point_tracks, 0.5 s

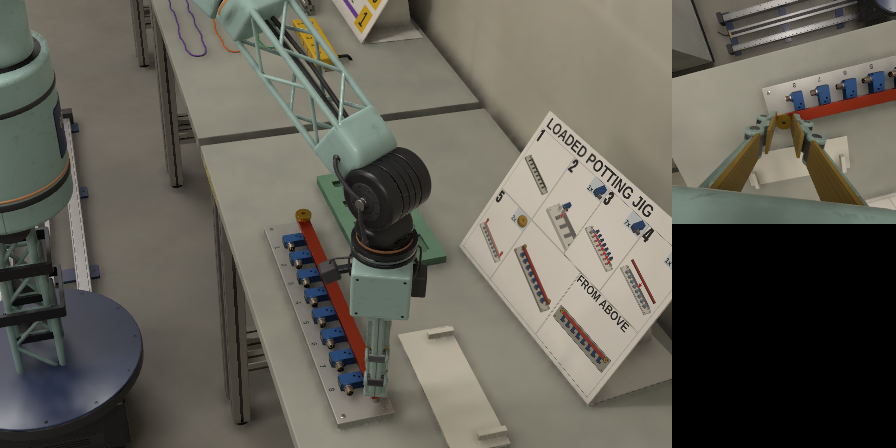R 60 223 1430, -2 80 60, 9 -60 79, 29. Base. Camera 1957, 2 -80 -60
0: (378.9, 313.1, 1.358)
1: (374.4, 384.5, 1.411)
2: (376.3, 360.8, 1.450)
base: (0.000, 0.000, 0.000)

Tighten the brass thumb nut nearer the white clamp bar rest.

0: (378.4, 313.5, 1.357)
1: (373.7, 388.8, 1.404)
2: (376.2, 357.5, 1.455)
